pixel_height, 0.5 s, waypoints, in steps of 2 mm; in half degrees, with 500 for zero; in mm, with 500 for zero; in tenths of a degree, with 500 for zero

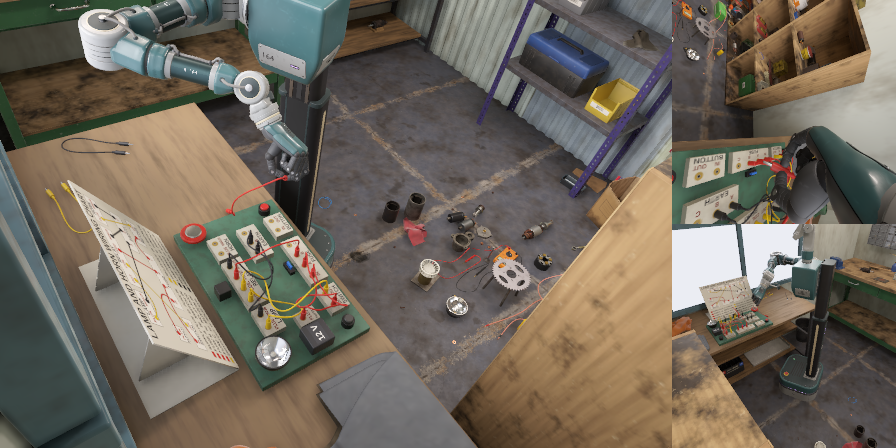R -7 802 838, -8 88 -47, 99 0 -16, 0, tips 20 35 106, 21 55 108, 7 45 63, -10 43 56, -22 42 50. Base. Camera 1791, 10 74 67, 99 -14 0

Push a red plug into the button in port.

R281204461453503505499t501509496i500492495m500500500r500500500l500500500 B500500500
